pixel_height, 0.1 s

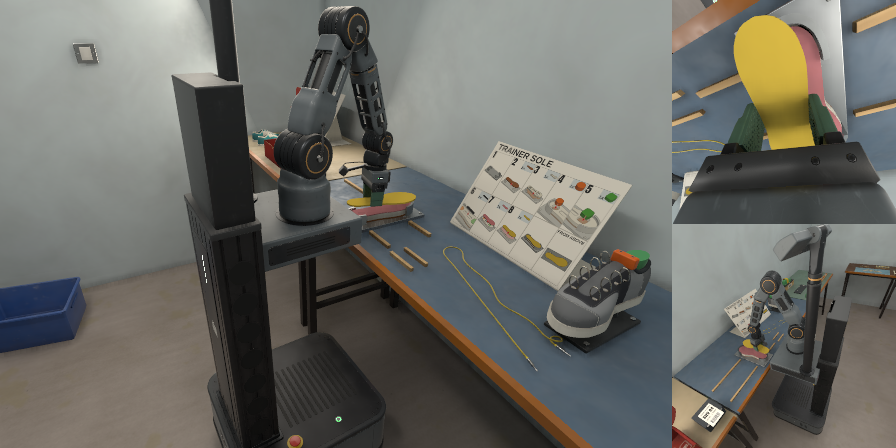R 123 503 1169, -3 100 -2, -28 1 96, 55. Base. Camera 599, 0 45 89, 100 -1 0

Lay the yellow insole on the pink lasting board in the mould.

R368197089501487501490 B500500500
